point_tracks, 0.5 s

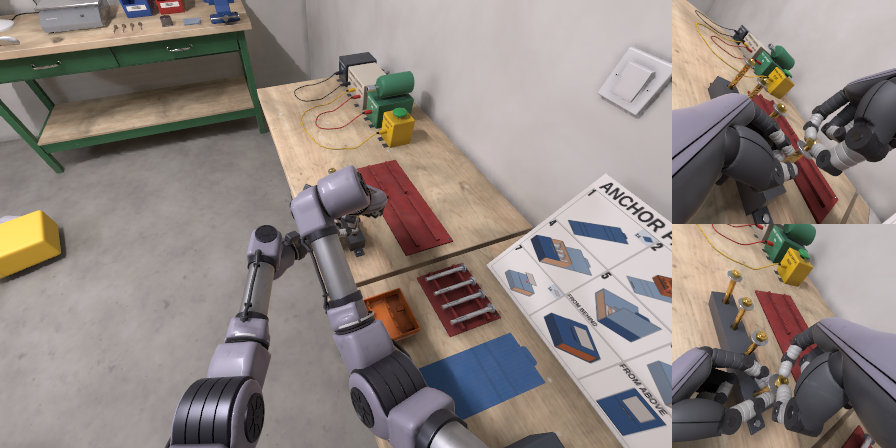R 52 -10 719, -1 62 78, 50 -68 54, 1, tips 15 34 108, 22 56 109, 5 44 63, -12 42 56, -28 39 51. L 43 6 742, 99 8 14, 2 78 -62, 5, tips 15 -37 124, 21 -56 125, 5 -57 126, -12 -43 56, -28 -40 51. Base. Head -16 52. Camera 1457, 0 -62 -78
0: (360.6, 182.4, 0.624)
1: (354.7, 221.7, 0.713)
2: (358.7, 215.9, 0.724)
3: (0.015, 0.034, 0.108)
4: (0.022, 0.056, 0.109)
5: (0.005, 0.044, 0.063)
6: (-0.012, 0.042, 0.056)
7: (-0.028, 0.039, 0.051)
10: (303.8, 221.3, 0.726)
11: (352.6, 229.2, 0.735)
12: (352.0, 221.4, 0.750)
13: (0.015, -0.037, 0.124)
14: (0.021, -0.056, 0.125)
15: (0.005, -0.057, 0.126)
16: (-0.012, -0.043, 0.056)
17: (-0.028, -0.040, 0.051)
base: (0.000, 0.000, 0.000)
head: (-0.273, 0.902)

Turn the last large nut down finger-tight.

0: (358.1, 183.6, 0.623)
1: (351.2, 220.6, 0.716)
2: (359.4, 219.4, 0.718)
3: (0.017, 0.041, 0.105)
4: (0.021, 0.049, 0.106)
5: (0.005, 0.045, 0.063)
7: (-0.027, 0.040, 0.051)
10: (303.9, 221.4, 0.726)
11: (352.6, 228.5, 0.736)
12: (352.1, 222.2, 0.749)
13: (0.017, -0.056, 0.117)
14: (0.020, -0.048, 0.122)
15: (0.005, -0.045, 0.120)
17: (-0.027, -0.040, 0.051)
